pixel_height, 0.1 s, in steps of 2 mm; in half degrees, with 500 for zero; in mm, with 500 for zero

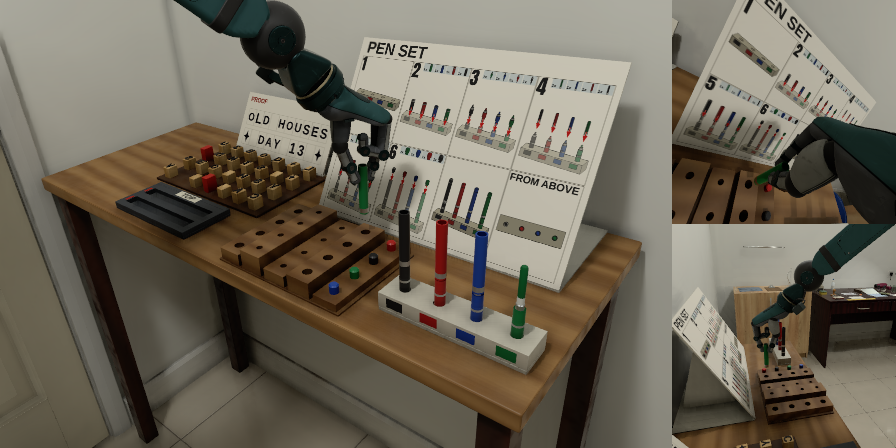R 18 330 739, 0 100 0, 92 0 38, 2, tips 15 34 124, 16 56 126, 6 45 63. Camera 1257, -3 48 87, 100 7 0

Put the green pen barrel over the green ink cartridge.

R362152479500500500498t502514495i502486495m500500500
